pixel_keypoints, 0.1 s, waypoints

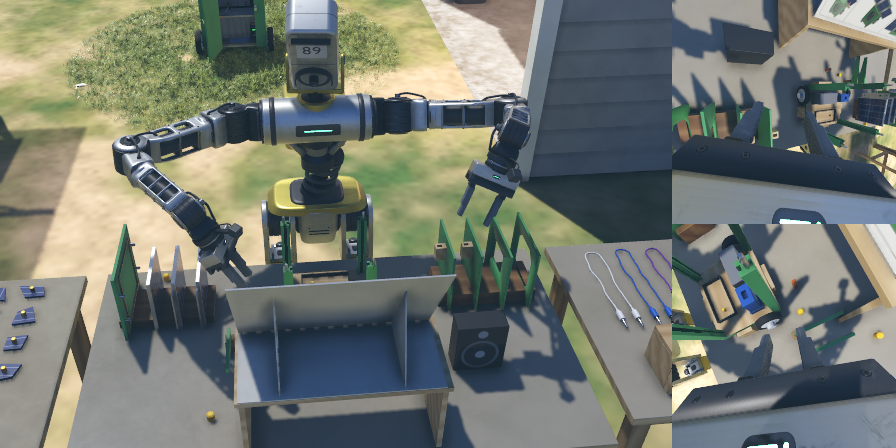R -215 126 1679, 52 72 47, -15 61 -78, 34. L 325 -19 1685, -38 89 27, -93 -37 -10, 57. Base. Camera 1334, 0 -80 -61

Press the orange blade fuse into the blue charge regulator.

R385546502418583505414610501 L659417500622477500651495500 B500500500
